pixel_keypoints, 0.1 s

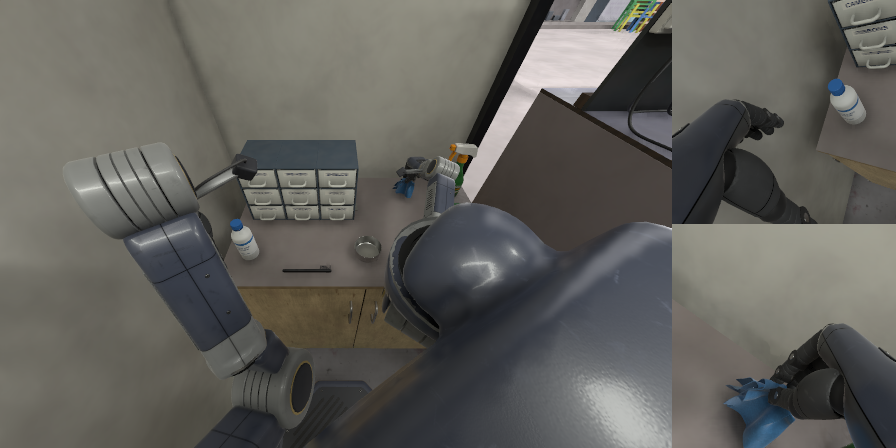R 275 -175 866, -2 38 92, -5 -92 38, 0, tips 16 40 126, 22 53 126, 3 49 127, -13 47 121, -28 49 109. L -235 42 406, 0 67 74, 71 53 -47, 96, tips 15 12 123, 21 -106 124, 4 -106 125, -13 -107 122, -28 -104 102. Head -45 48. Camera 612, 0 -67 -75

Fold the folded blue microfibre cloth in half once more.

R581407500569434508569426505t500518494i499489496m501493497r500500500l500500500 L334458499385562500357507499
